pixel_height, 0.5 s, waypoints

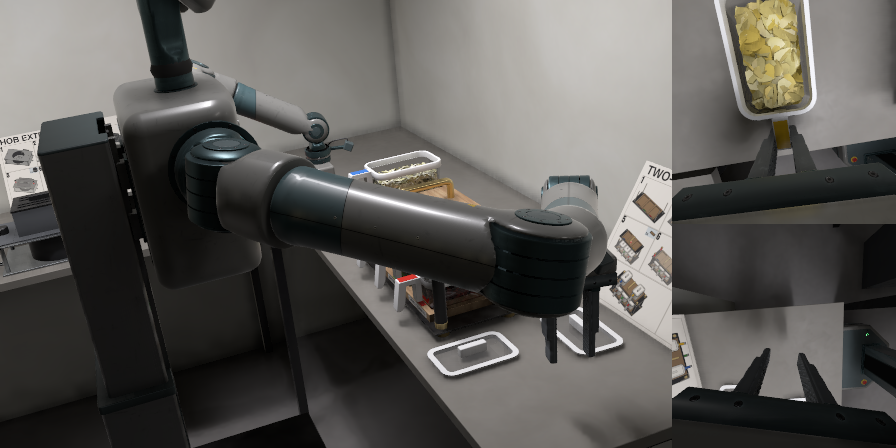R 289 693 1012, 0 100 0, -99 0 -10, 50. L -123 785 1897, 0 100 0, 29 0 -96, 22. Base. Camera 820, -5 39 92, 99 12 0

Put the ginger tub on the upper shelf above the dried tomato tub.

R569349127500500500500 L321161208500500500478 B500500500
